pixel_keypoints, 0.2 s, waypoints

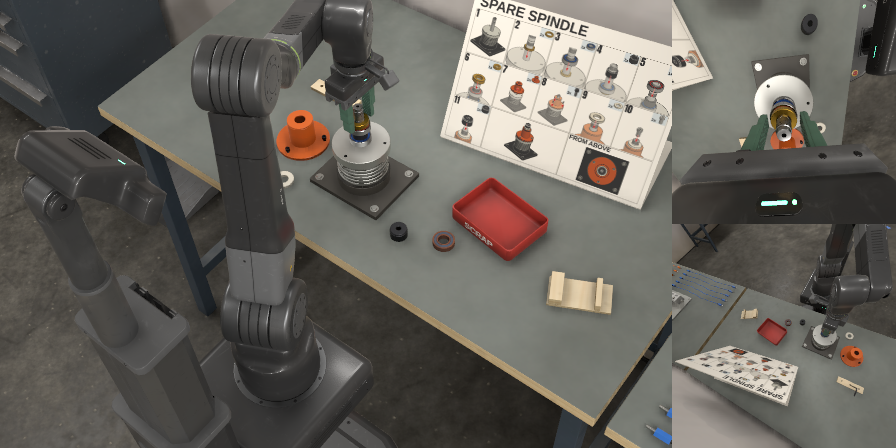R 42 -197 1652, 9 62 78, -66 62 -42, 45. Base. Camera 1349, -9 -62 -78

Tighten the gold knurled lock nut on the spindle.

R517267500525321503518358497 B500500500
